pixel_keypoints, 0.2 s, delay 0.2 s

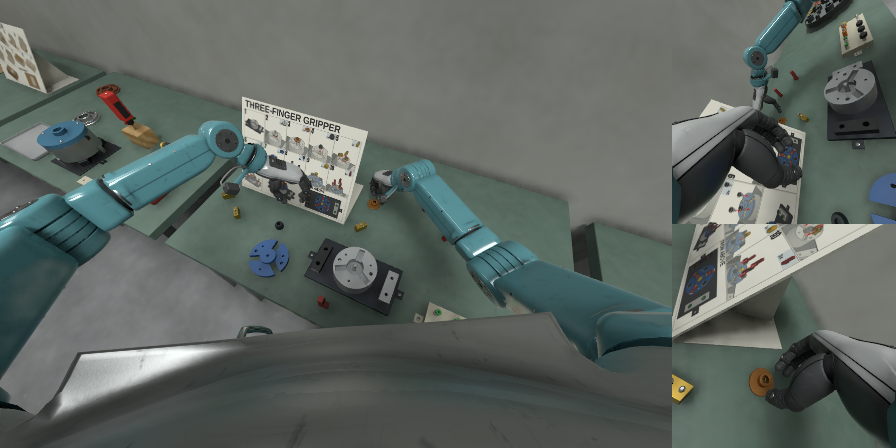R 148 -94 769, 0 53 85, -37 -79 49, 31, tips 15 24 125, 24 69 126, 6 70 125. L -117 -70 605, 0 53 85, -97 21 -12, 30, tips 15 -24 124, 24 -69 125, 6 -70 125. Base. Camera 651, 0 -53 -85

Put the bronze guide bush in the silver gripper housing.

R544426521541473516535453523t500500500i500500500m500500500 L447410500t500500500i500500500m500500500 B500500500
